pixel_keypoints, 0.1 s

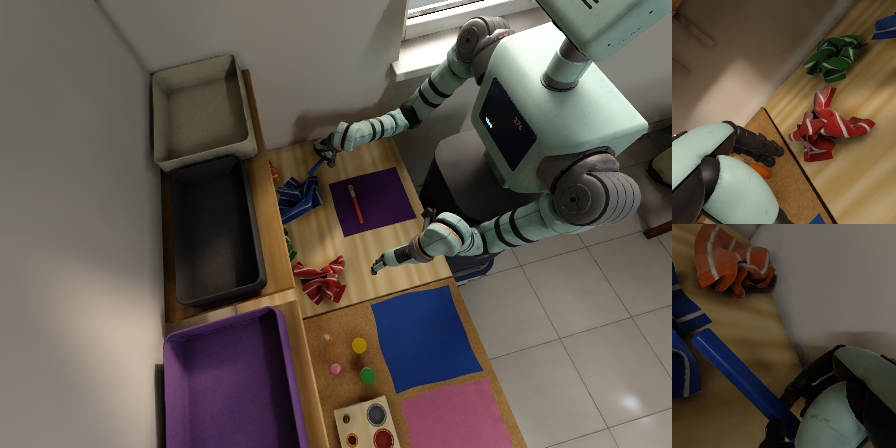R -41 -236 1079, 6 39 92, -77 -57 29, 4, tips 15 26 90, 16 49 91, 5 37 54. L 147 105 787, 7 40 92, 96 -26 4, 81, tips 13 10 103, 18 -89 104, 3 -90 105. Base. Camera 955, -7 -40 -92

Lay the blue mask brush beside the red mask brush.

R489376491494410493491408490t501504499i501496498m500500500 L560537500573551500536566500 B500500500
